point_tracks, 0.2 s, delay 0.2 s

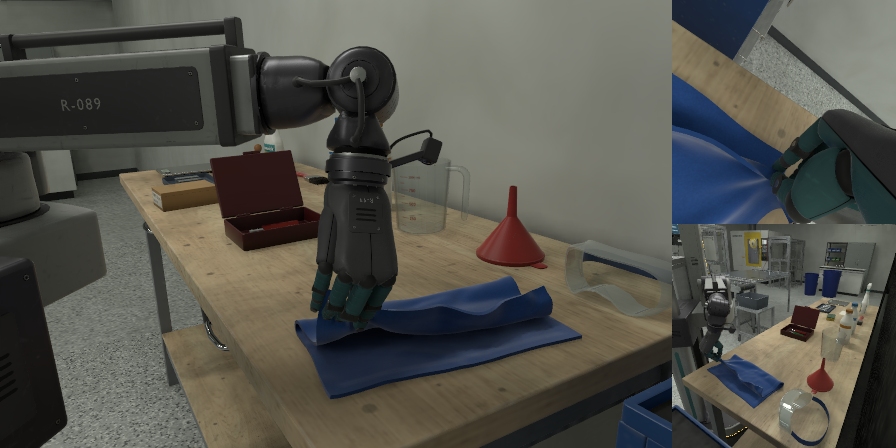R 18 92 548, -21 78 59, 16 62 -77, 0, tips 18 48 118, 21 62 123, 2 52 121, -13 51 120, -28 52 107. Camera 311, -4 -96 -27
0: (381.6, 220.4, 0.478)
1: (350.4, 301.6, 0.556)
2: (353.9, 315.5, 0.541)
3: (0.018, 0.048, 0.118)
4: (0.021, 0.062, 0.123)
5: (0.002, 0.052, 0.121)
6: (-0.013, 0.051, 0.120)
7: (-0.028, 0.052, 0.107)

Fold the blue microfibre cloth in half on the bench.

0: (389.0, 255.8, 0.457)
1: (356.0, 323.5, 0.546)
2: (361.4, 339.6, 0.532)
3: (0.022, 0.079, 0.095)
4: (0.020, 0.033, 0.111)
5: (0.004, 0.043, 0.116)
6: (-0.013, 0.050, 0.120)
